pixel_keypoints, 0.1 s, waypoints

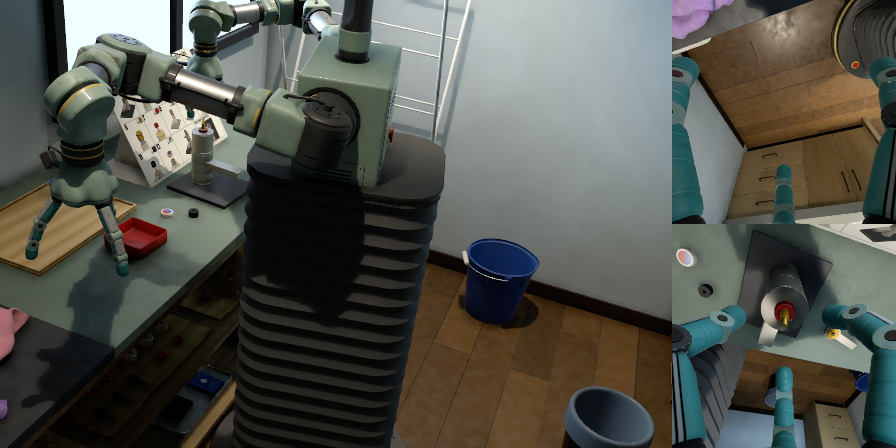R -348 -303 1968, -11 86 50, 59 -34 73, 73, tips 0 -45 146, 39 22 146, -39 22 146. L -383 34 1159, -11 86 50, 15 -48 86, 142, tips 0 82 147, 71 -41 147, -71 -41 147. Base. Camera 1786, 11 -86 -50

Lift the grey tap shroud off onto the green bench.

R369278508353348506381335508t500500500i500500500m500500500 L249428500275494500230573500 B500500500
